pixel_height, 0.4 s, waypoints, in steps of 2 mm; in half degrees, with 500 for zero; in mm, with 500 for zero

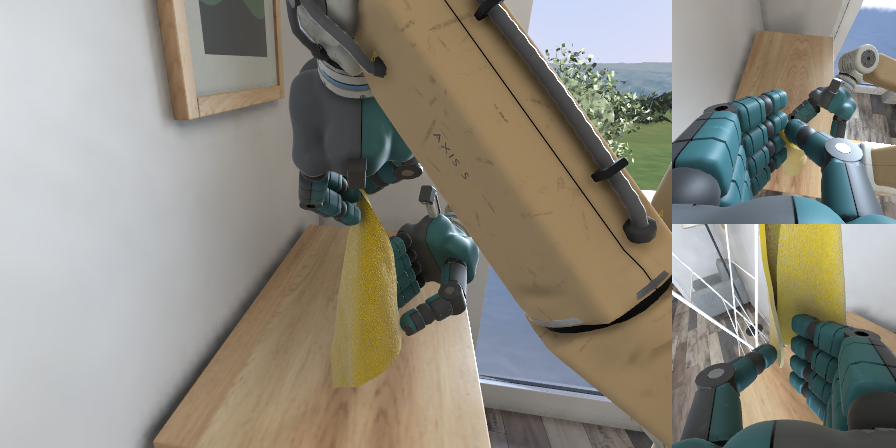R 88 322 460, -57 33 -75, -74 19 65, 17, tips 0 -23 180, 43 20 183, 14 20 183, -14 20 183, -43 20 183. L 25 124 449, 5 68 73, 100 -1 -6, 0, tips 0 14 181, 43 -7 184, 14 -7 184, -14 -7 184, -43 -7 184. Camera 1423, 0 38 93, 100 0 0

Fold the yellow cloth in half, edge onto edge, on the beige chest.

R398312551500500500488t500509498i500495499m500495499r500495499l500495499 L357177650500500500500t500490496i500505498m500505498r500505498l500505498
